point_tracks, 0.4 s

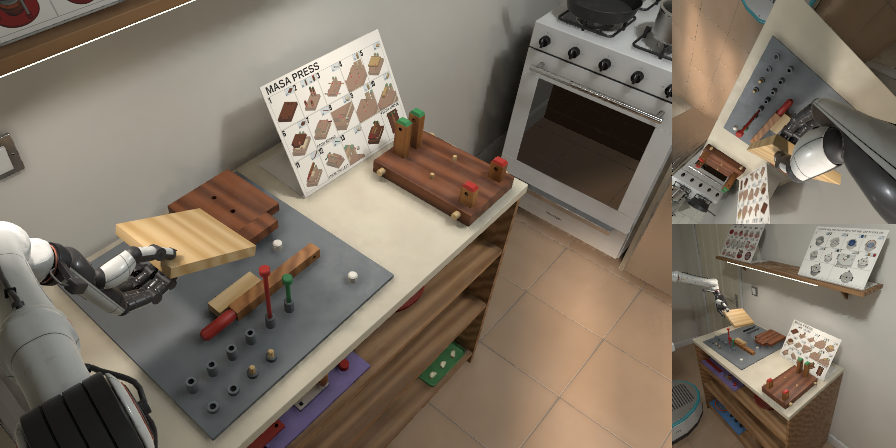R -298 60 1083, 66 -40 63, -7 81 59, 19, tips 23 60 173, 30 99 177, 6 101 177, -18 101 173, -38 122 156. Base. Camera 1070, 1 -71 -71
0: (105.9, 288.9, 1.008)
1: (165.8, 248.3, 1.072)
2: (167.9, 265.3, 1.095)
3: (0.023, 0.060, 0.173)
4: (0.030, 0.099, 0.177)
5: (0.006, 0.101, 0.177)
6: (-0.018, 0.101, 0.173)
7: (-0.038, 0.122, 0.156)
base: (0.000, 0.000, 0.000)

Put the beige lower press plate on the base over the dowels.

0: (110.7, 285.6, 0.983)
1: (172.4, 247.8, 1.051)
2: (173.6, 258.3, 1.065)
3: (0.029, 0.082, 0.162)
4: (0.029, 0.087, 0.175)
5: (0.006, 0.093, 0.175)
6: (-0.018, 0.099, 0.172)
7: (-0.039, 0.126, 0.155)
